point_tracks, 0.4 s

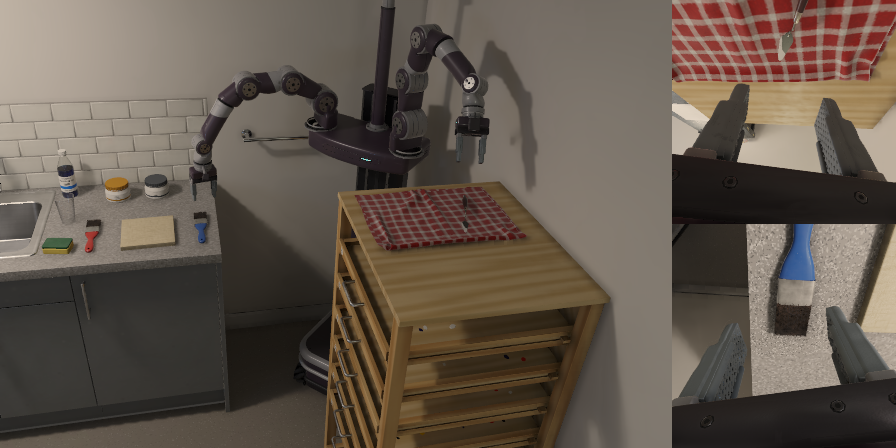R -517 -114 2408, -9 81 58, -88 20 -42, 68. L 404 -197 1856, -8 100 -5, 100 8 -3, 57. Camera 1334, 5 -85 -52
0: (201.9, 167.4, 2.339)
1: (213.8, 191.9, 2.427)
2: (191.9, 196.0, 2.389)
10: (471.6, 118.5, 1.861)
11: (481.6, 158.7, 1.854)
12: (456.2, 156.9, 1.857)

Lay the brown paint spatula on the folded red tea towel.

done
